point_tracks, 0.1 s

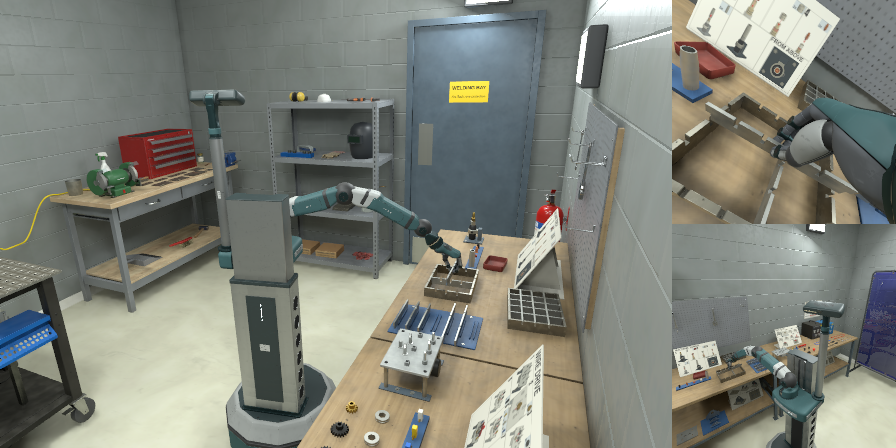R 505 196 1945, 15 87 47, 91 6 -41, 1, tips 16 39 124, 22 55 125, 5 55 125. Base. Camera 900, -3 -95 -32
0: (450.4, 244.8, 1.888)
1: (448.8, 267.8, 1.949)
2: (453.7, 268.3, 1.940)
3: (0.016, 0.039, 0.124)
4: (0.022, 0.055, 0.125)
5: (0.005, 0.055, 0.125)
base: (0.000, 0.000, 0.000)

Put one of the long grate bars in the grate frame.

0: (450.2, 244.9, 1.889)
1: (448.9, 268.0, 1.950)
2: (453.6, 268.4, 1.942)
3: (0.018, 0.057, 0.117)
4: (0.020, 0.043, 0.120)
5: (0.005, 0.047, 0.121)
